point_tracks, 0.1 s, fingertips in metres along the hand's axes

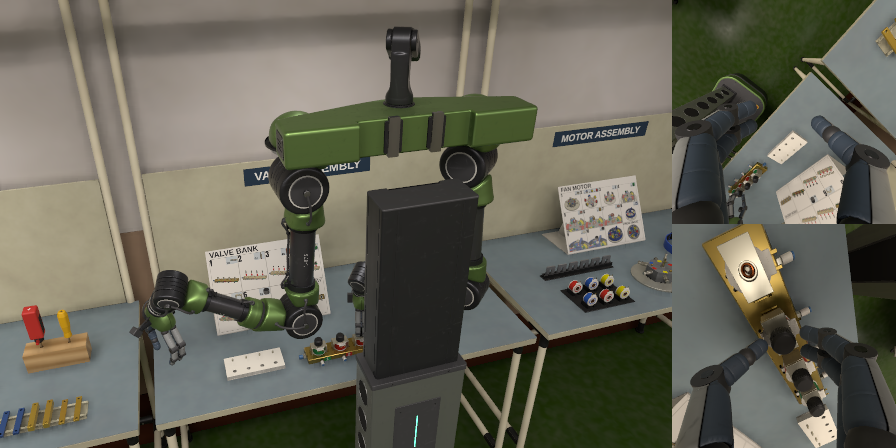R 85 357 1876, 1 95 31, -1 31 -95, 35, tips 0 -27 145, 12 25 147, -12 26 146. L -441 331 1432, 0 88 48, -79 -29 54, 60, tips 0 39 145, 12 -38 146, -12 -38 147. Base. Camera 2111, 0 -88 -48
0: (360.1, 295.7, 1.839)
1: (359.7, 323.9, 1.903)
2: (360.2, 331.8, 1.850)
3 thumb: (0.000, -0.027, 0.145)
4 index: (0.012, 0.025, 0.147)
5 middle: (-0.012, 0.026, 0.146)
10: (158.0, 313.3, 1.375)
11: (155.8, 344.0, 1.454)
12: (175.0, 356.8, 1.410)
13 thumb: (0.000, 0.039, 0.145)
14 index: (0.012, -0.038, 0.146)
15 middle: (-0.012, -0.038, 0.147)
base: (0.000, 0.000, 0.000)

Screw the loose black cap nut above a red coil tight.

0: (356.6, 296.8, 1.837)
1: (355.1, 325.1, 1.900)
2: (364.4, 331.4, 1.855)
10: (158.0, 313.2, 1.375)
11: (155.8, 344.0, 1.454)
12: (175.0, 356.8, 1.410)
14 index: (0.012, -0.037, 0.146)
